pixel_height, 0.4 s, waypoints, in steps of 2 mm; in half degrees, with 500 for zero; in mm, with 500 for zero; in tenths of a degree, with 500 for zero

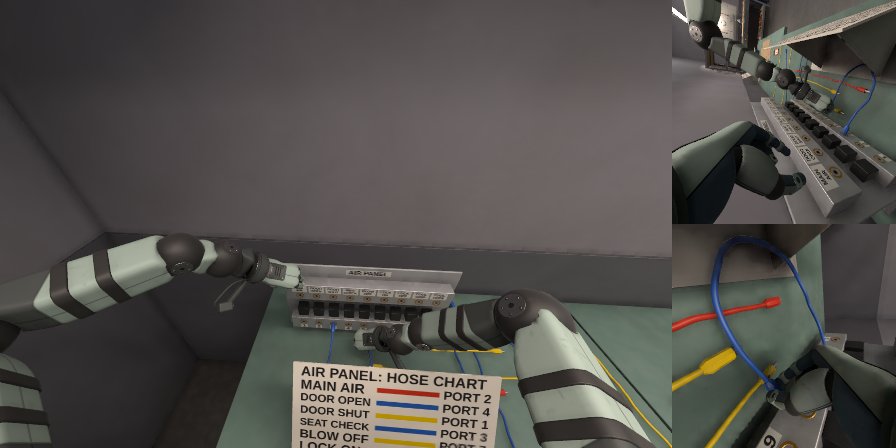R 100 731 372, 18 85 49, -98 18 6, 0, tips 12 28 104, 14 46 106, 5 37 56, -9 35 49. L -112 459 377, 5 86 50, -99 0 10, 16, tips 12 -19 104, 13 -60 106, 5 -36 62, -9 -34 55. Base. Camera 1592, 0 58 82, 100 0 0

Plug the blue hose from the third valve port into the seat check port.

R366341430500500500499t501504499i501497499m500500502r500500503 L291284567500500500499t500499500i500500500m500500500r500500500 B500500500
